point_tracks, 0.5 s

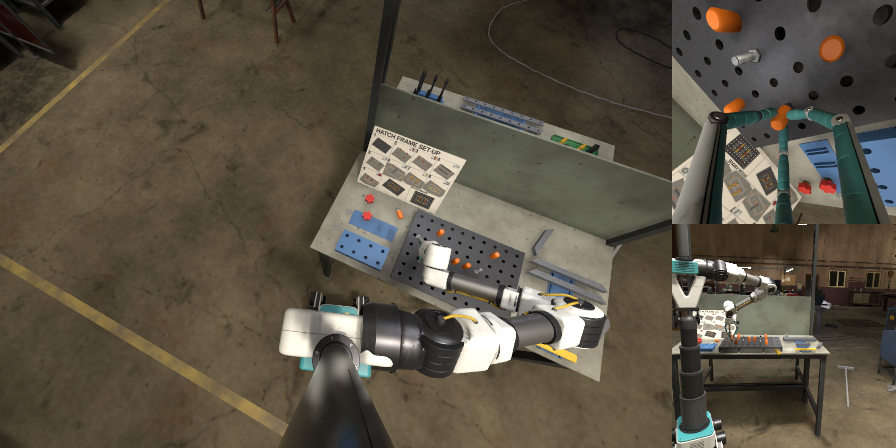R 387 102 1171, 18 -1 98, -98 8 18, 18, tips 0 -18 199, 10 5 198, -15 8 199. Base. Camera 2040, -1 -36 -93
0: (427.6, 249.0, 1.053)
1: (427.5, 245.9, 1.168)
2: (418.6, 246.4, 1.175)
3: (0.000, -0.018, 0.199)
4: (0.010, 0.005, 0.198)
5: (-0.015, 0.008, 0.199)
base: (0.000, 0.000, 0.000)

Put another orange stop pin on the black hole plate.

0: (426.6, 249.8, 1.063)
1: (424.9, 246.6, 1.180)
2: (419.6, 246.9, 1.184)
3: (-0.001, 0.002, 0.192)
4: (0.004, -0.001, 0.196)
5: (0.007, -0.014, 0.187)
